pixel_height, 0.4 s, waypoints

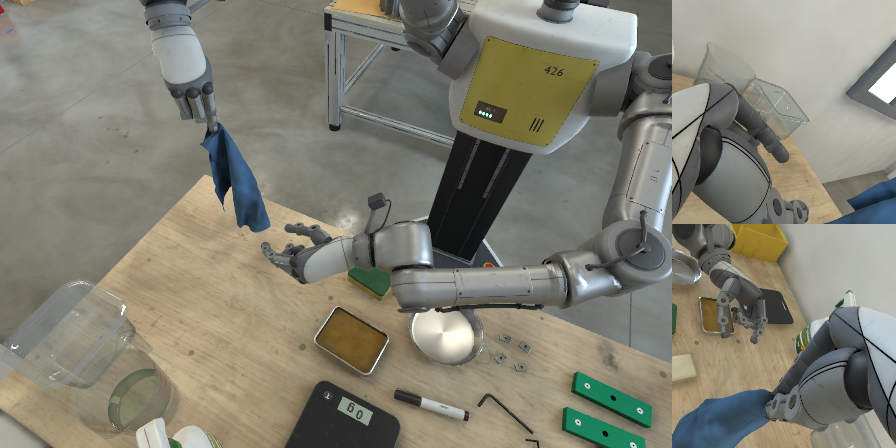R -212 414 525, 0 100 0, 33 0 -94, 0, tips 17 44 136, 18 58 136, 7 48 68, -11 47 60. L -98 562 386, -71 31 63, 66 0 75, 24, tips 14 -23 134, 17 -79 136, 7 -47 80, -11 -43 71. Camera 759, 1 80 60, 100 -1 0

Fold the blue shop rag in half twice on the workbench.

R216123346500467500501t505538481i508462479m500499501r500499500 L278237196500500499500t500500500i500500500m500500500r500500500
